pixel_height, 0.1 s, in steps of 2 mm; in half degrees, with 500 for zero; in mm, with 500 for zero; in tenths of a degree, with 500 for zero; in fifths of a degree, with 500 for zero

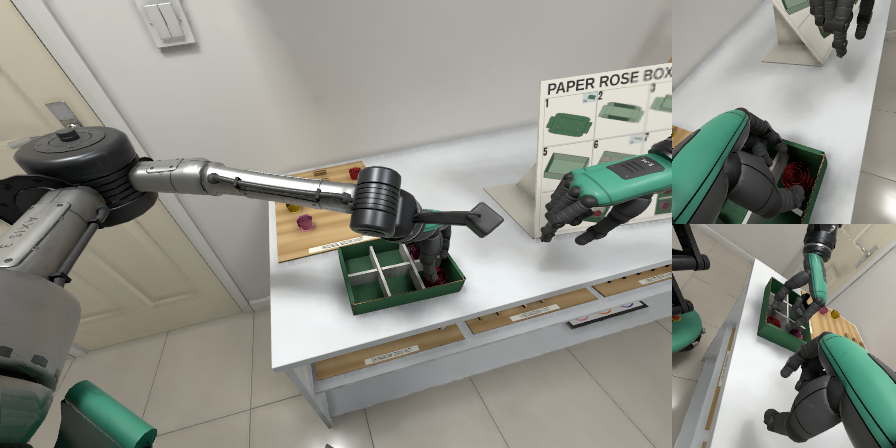R 340 314 270, -14 99 1, -99 -14 8, 25, tips 14 19 125, 15 75 125, 7 43 74, -10 40 66, -22 40 59. L 144 352 262, 23 96 -15, -56 1 -83, 26, tips 15 -18 124, 15 -75 126, 7 -44 73, -10 -41 63, -22 -40 56. Base. Head 23 29. Camera 1190, -7 68 73, 100 10 0

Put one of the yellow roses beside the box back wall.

R565236438500500500501t500500500i500500500m499500500r500500500l500500500 L440254430500500500501t500500500m500500500r500500502l501500502 B500500500
